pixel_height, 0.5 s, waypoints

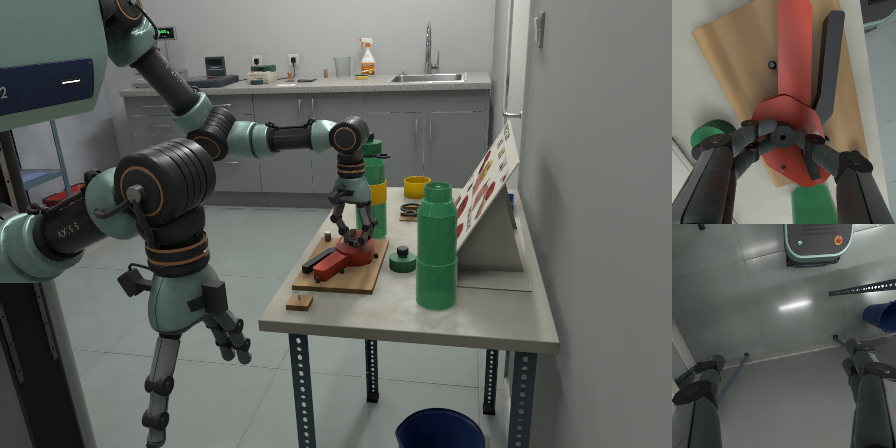R -167 373 499, 0 100 0, 37 0 93, 126, tips 0 -75 146, 12 74 147, -12 74 147. L 17 473 1148, 0 100 0, -80 0 60, 17, tips 0 18 145, 12 -16 146, -12 -16 147. Base. Camera 536, -2 36 93, 100 5 0

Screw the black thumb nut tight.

R199386163 L353237063500588500485t500486495i500511496m500511496 B500500500
